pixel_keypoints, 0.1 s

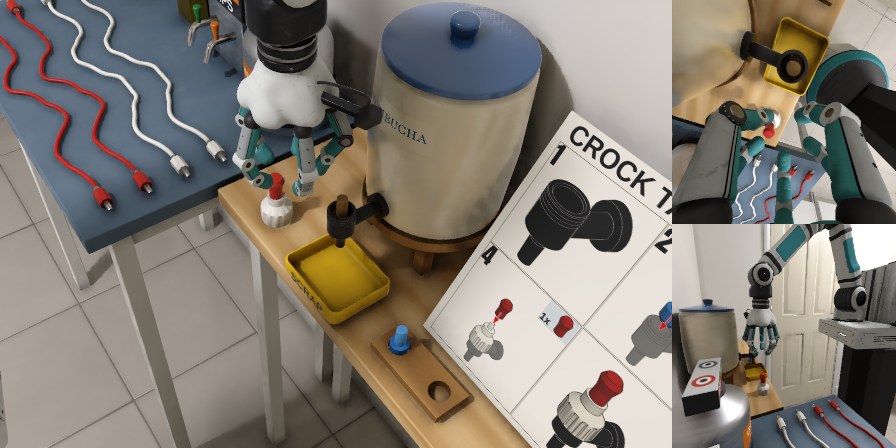R -53 -69 811, -3 67 75, -100 2 -6, 50, tips 0 -33 147, 32 -11 146, 19 27 147, -19 26 146, -32 -11 147. Camera 701, 3 -67 -74

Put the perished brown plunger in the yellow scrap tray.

R477289435510424441442422443t500501500i500500500m500500500r499501500l500500500
